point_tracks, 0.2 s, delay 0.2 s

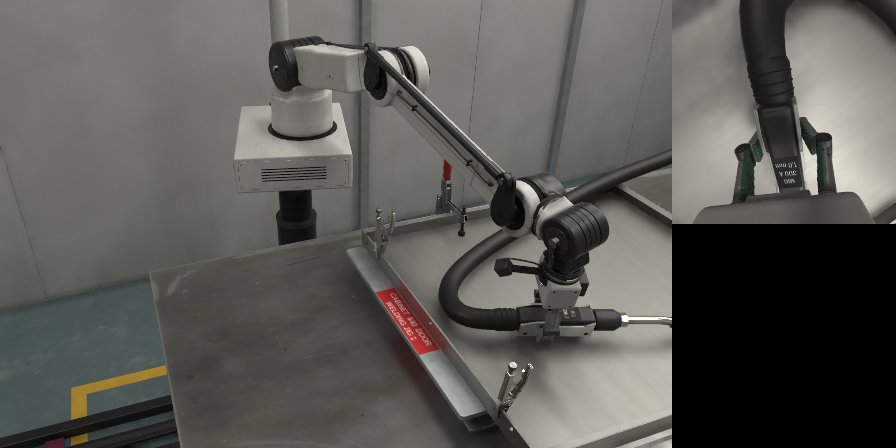R 376 186 1160, 2 70 71, 3 -71 70, 42. Base. Camera 840, -1 -86 -51
0: (555.3, 283.3, 1.074)
1: (544.0, 339.0, 1.138)
2: (537.4, 311.1, 1.181)
base: (0.000, 0.000, 0.000)

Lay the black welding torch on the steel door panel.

0: (555.8, 280.8, 1.071)
1: (544.0, 334.4, 1.138)
2: (538.4, 310.5, 1.175)
